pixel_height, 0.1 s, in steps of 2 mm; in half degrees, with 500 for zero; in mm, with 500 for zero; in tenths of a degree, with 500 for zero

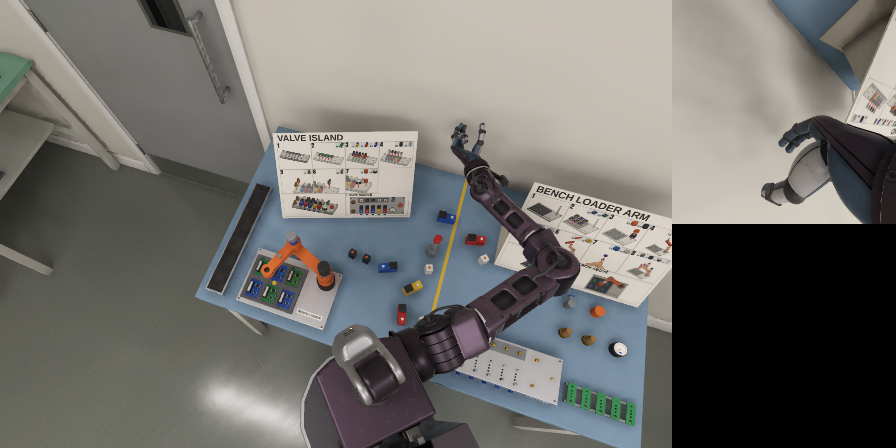R 344 956 716, 22 -43 88, -60 65 46, 49, tips 13 8 104, 20 70 105, 5 70 105, -8 33 56, -18 32 50. Base. Camera 2076, -3 91 41, 100 3 0

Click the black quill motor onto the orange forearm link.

R477121568507499527499t500500500i500500500r500500500l500500499 B500500500
